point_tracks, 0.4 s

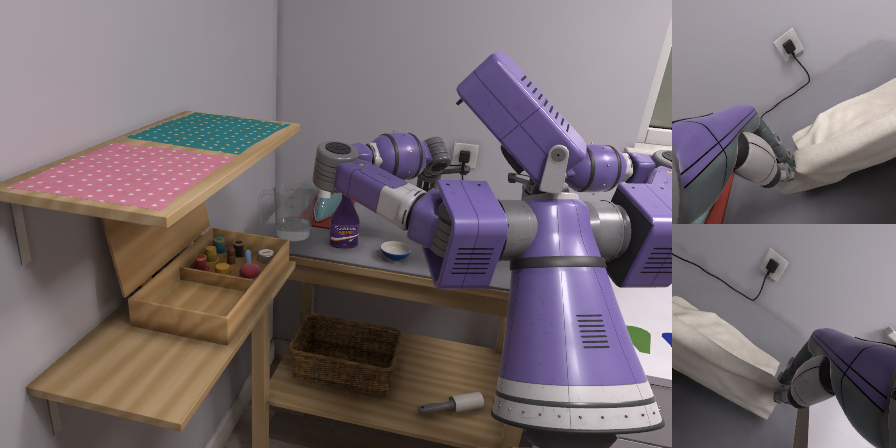R 517 -20 1507, -2 85 52, 24 -50 83, 0, tips 15 42 125, 21 51 126, 7 51 126, -12 47 122. L 262 -58 1555, -4 85 52, -10 51 -85, 0, tips 14 -40 125, 21 -50 126, 4 -48 125, -13 -46 122. Base. Camera 676, 6 -92 -40
0: (532.9, 176.3, 1.444)
1: (523.9, 217.4, 1.499)
2: (523.5, 213.8, 1.515)
3: (0.015, 0.042, 0.125)
4: (0.021, 0.051, 0.126)
5: (0.007, 0.051, 0.126)
6: (-0.012, 0.047, 0.122)
10: (433.5, 164.0, 1.493)
11: (428.0, 204.3, 1.547)
12: (427.7, 200.9, 1.564)
13: (0.014, -0.040, 0.125)
14: (0.021, -0.050, 0.126)
15: (0.004, -0.048, 0.125)
16: (-0.013, -0.046, 0.122)
base: (0.000, 0.000, 0.000)

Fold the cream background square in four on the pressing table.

0: (531.8, 177.1, 1.467)
1: (523.1, 217.9, 1.519)
2: (522.7, 214.5, 1.536)
3: (0.020, 0.080, 0.104)
4: (0.019, 0.027, 0.114)
5: (0.005, 0.039, 0.119)
6: (-0.012, 0.048, 0.122)
10: (433.6, 165.4, 1.514)
11: (428.2, 205.3, 1.566)
12: (427.8, 202.0, 1.584)
13: (0.020, -0.078, 0.105)
14: (0.018, -0.026, 0.113)
15: (0.005, -0.037, 0.119)
